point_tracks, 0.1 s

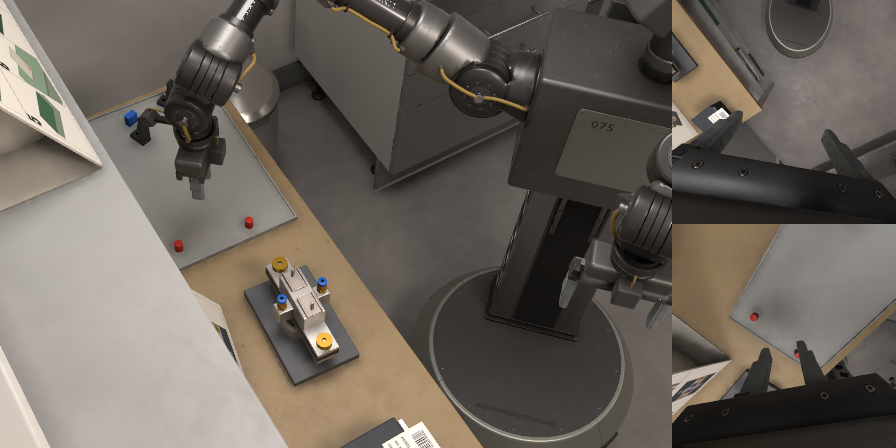R -232 -71 1700, -4 57 82, 16 -81 57, 36. L 376 116 1357, -5 57 82, 97 24 -11, 110. Base. Camera 1502, 5 -57 -82
0: (195.3, 137.3, 1.601)
1: (196.7, 194.7, 1.684)
2: (204.3, 169.5, 1.715)
10: (633.6, 260.4, 1.259)
11: (654.7, 318.9, 1.350)
12: (561.0, 295.7, 1.364)
base: (0.000, 0.000, 0.000)

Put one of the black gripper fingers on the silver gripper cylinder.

0: (179.0, 117.5, 1.633)
1: (178.3, 173.9, 1.716)
2: (190.9, 150.5, 1.747)
10: (633.8, 260.3, 1.259)
11: (655.0, 318.8, 1.350)
12: (561.2, 295.7, 1.364)
